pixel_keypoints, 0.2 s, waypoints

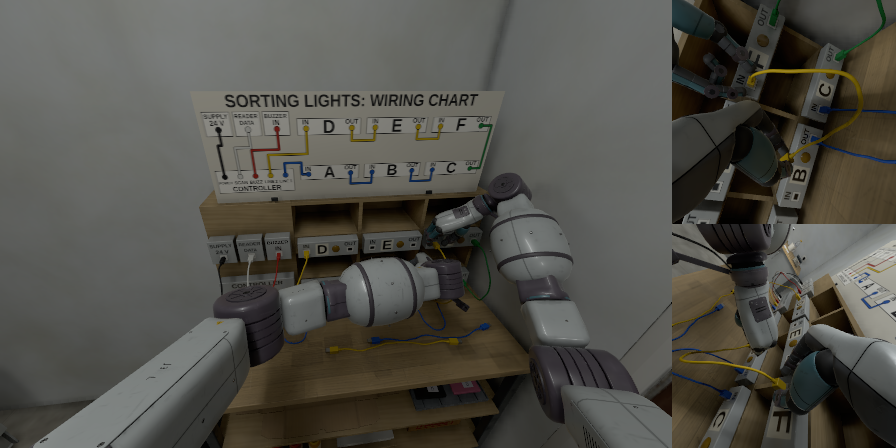R 342 60 826, -6 60 80, -100 -2 -6, 15, tips 21 34 153, 23 83 155, 9 55 93. L 232 184 835, -43 50 75, -43 61 -66, 2, tips 20 -42 153, 24 -73 155, 9 -56 79. Base. Head 0 29. Camera 694, 0 -88 -48

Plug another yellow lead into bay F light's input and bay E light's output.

R617490492604522493597522494t500499500i500500500m500500500 L594555483568580486569575479t502493498i501506498m500500500 B500500500
